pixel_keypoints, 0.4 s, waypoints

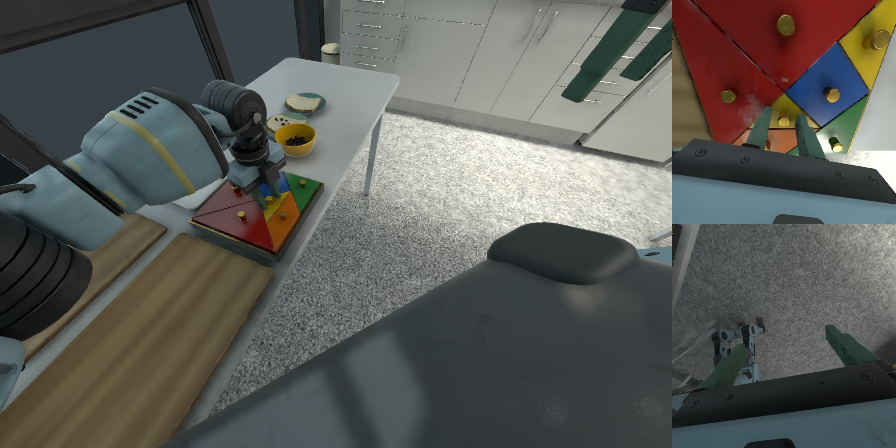R 317 -170 258, 0 58 81, 89 -37 26, 110. L -155 -59 520, 1 57 82, 58 -67 46, 33. Base. Camera 443, 0 -58 -81

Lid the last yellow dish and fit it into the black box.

L406370402434432423415455420
